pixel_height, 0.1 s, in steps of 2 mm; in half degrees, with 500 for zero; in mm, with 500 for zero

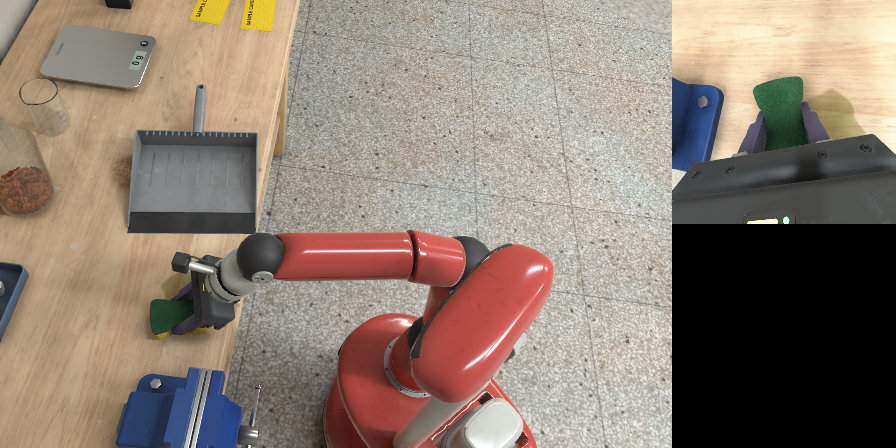R -177 957 390, -63 76 -13, -21 0 98, 44. Camera 1857, 9 85 52, 99 -10 0

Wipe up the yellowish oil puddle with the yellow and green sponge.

R178300449500500500497
